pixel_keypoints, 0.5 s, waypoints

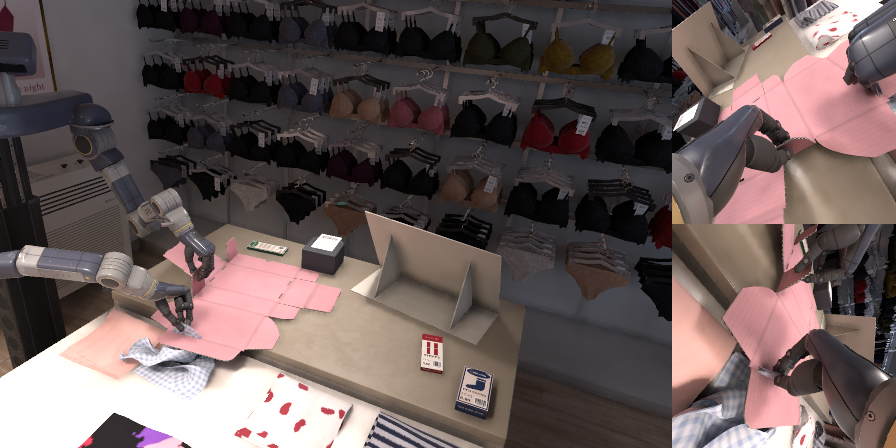R -401 262 1247, 38 91 17, 44 -34 83, 0, tips 13 34 126, 23 47 125, 7 50 126, -10 43 56, -22 42 51. L -408 155 1409, -10 95 30, -97 -16 20, 0, tips 15 -39 124, 21 -51 124, 5 -51 125, -10 -43 56, -22 -42 51. Base. Camera 820, 7 -91 -41

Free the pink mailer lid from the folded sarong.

R333582508349646506357639511t506536484i496487494m497484491r500500500l501499500 L361523494359577499365579499t502473487i499511495m499515492r500501500l500500500 B500500500
